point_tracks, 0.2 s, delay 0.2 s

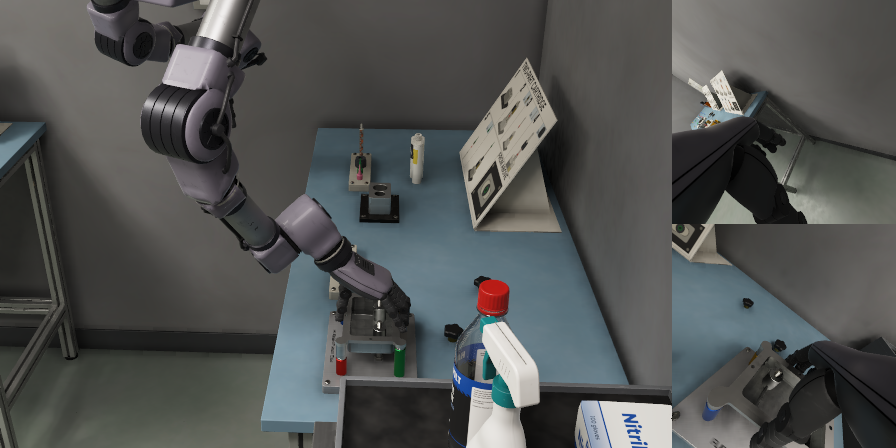R 54 159 1430, -2 86 51, 100 1 2, 92, tips 23 0 126, 27 113 121, 5 101 125, -16 103 120, -40 102 103. L -294 -255 2023, -3 92 39, 81 25 -53, 96, tips 15 12 123, 26 -105 124, 5 -106 125, -16 -106 122, -40 -102 103. Base. Camera 898, 0 -88 -48
0: (369.3, 256.9, 1.369)
1: (333.8, 315.5, 1.429)
2: (399.1, 315.9, 1.431)
3: (0.023, 0.000, 0.126)
4: (0.027, 0.113, 0.121)
5: (0.005, 0.101, 0.125)
6: (-0.016, 0.103, 0.120)
7: (-0.040, 0.102, 0.103)
10: (211.8, 68.5, 1.976)
11: (231.2, 122.2, 1.992)
12: (196.2, 113.4, 2.054)
13: (0.015, 0.012, 0.123)
14: (0.026, -0.105, 0.124)
15: (0.005, -0.106, 0.125)
16: (-0.016, -0.106, 0.122)
17: (-0.040, -0.102, 0.103)
base: (0.000, 0.000, 0.000)

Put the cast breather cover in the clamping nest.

0: (373.6, 236.9, 1.350)
1: (337.1, 297.0, 1.411)
2: (403.9, 297.5, 1.413)
3: (0.022, -0.001, 0.126)
4: (0.027, 0.114, 0.121)
5: (0.005, 0.104, 0.125)
6: (-0.016, 0.106, 0.120)
7: (-0.039, 0.102, 0.103)
10: (211.8, 68.6, 1.976)
11: (231.2, 122.3, 1.992)
12: (196.1, 113.5, 2.054)
